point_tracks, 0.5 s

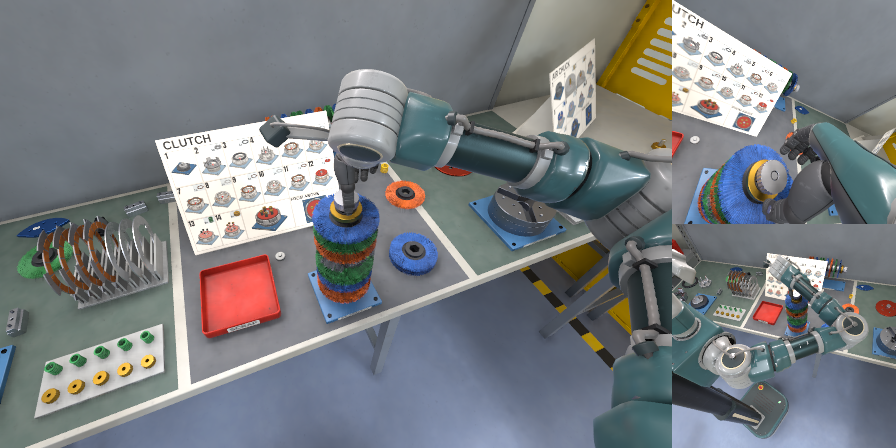R 21 -55 533, 1 66 75, 2 -75 66, 61, tips 15 9 124, 21 84 126, 4 85 125, -12 85 122, -28 90 109. Base. Head -3 49. Camera 691, 0 -66 -75
0: (349.2, 127.1, 0.443)
1: (347.7, 207.4, 0.506)
2: (347.5, 174.6, 0.559)
3: (0.015, 0.009, 0.124)
4: (0.021, 0.084, 0.126)
5: (0.004, 0.085, 0.125)
6: (-0.012, 0.085, 0.122)
7: (-0.028, 0.090, 0.109)
base: (0.000, 0.000, 0.000)
head: (-0.060, 0.849)

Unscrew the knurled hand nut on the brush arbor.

0: (349.2, 138.3, 0.456)
1: (347.7, 213.2, 0.522)
2: (347.6, 184.0, 0.570)
3: (0.015, 0.013, 0.124)
4: (0.021, 0.082, 0.126)
5: (0.004, 0.081, 0.125)
6: (-0.012, 0.081, 0.122)
7: (-0.027, 0.085, 0.109)
